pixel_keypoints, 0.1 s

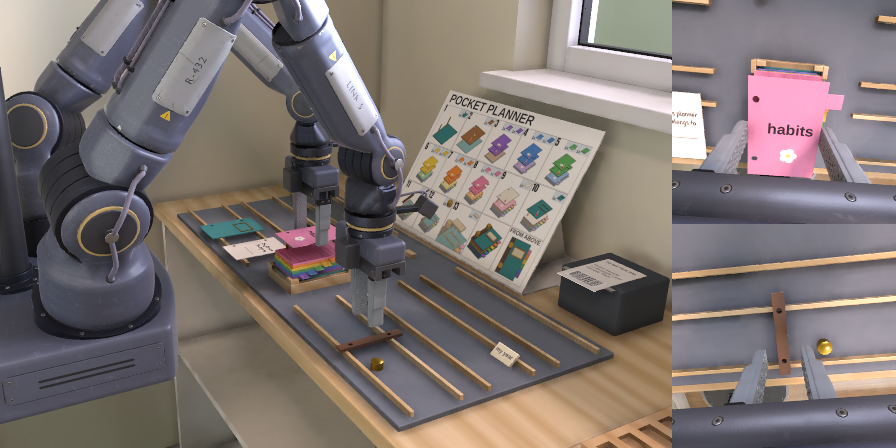R 44 122 1051, -1 94 35, 48 31 -82, 33. L -42 11 1270, -2 94 35, 48 31 -82, 69. Base. Camera 552, 1 -94 -35

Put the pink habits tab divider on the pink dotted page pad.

R532509500 L474412501485525503464502498 B500500500
